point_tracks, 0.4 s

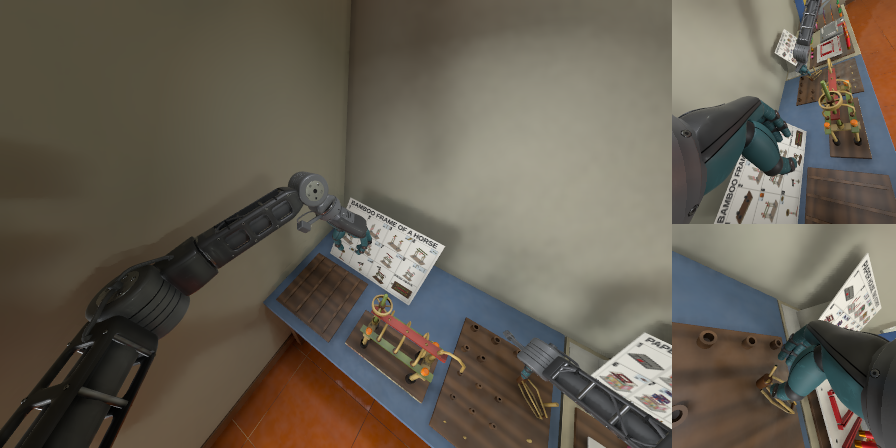R 621 470 707, 4 81 59, 97 -17 17, 40, tips 15 19 124, 24 74 126, 6 74 126, -10 40 66. L 40 66 630, 0 64 77, -99 -8 6, 34, tips 15 -22 124, 24 -72 126, 7 -72 125, -10 -40 66. Base. Camera 925, 0 -65 -76
0: (551.7, 354.1, 0.637)
1: (523.9, 374.6, 0.702)
2: (539.6, 369.1, 0.712)
3: (0.015, 0.019, 0.124)
4: (0.024, 0.074, 0.126)
5: (0.006, 0.074, 0.126)
6: (-0.010, 0.040, 0.066)
10: (351.5, 218.4, 0.538)
11: (339.5, 245.7, 0.632)
12: (358.8, 247.4, 0.628)
13: (0.015, -0.022, 0.124)
14: (0.024, -0.072, 0.126)
15: (0.007, -0.072, 0.125)
16: (-0.010, -0.040, 0.066)
base: (0.000, 0.000, 0.000)

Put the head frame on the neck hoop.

0: (541.3, 359.5, 0.666)
1: (515.5, 378.6, 0.731)
2: (530.6, 373.4, 0.741)
10: (351.5, 218.6, 0.538)
11: (339.4, 245.9, 0.632)
12: (358.7, 247.6, 0.628)
14: (0.024, -0.071, 0.125)
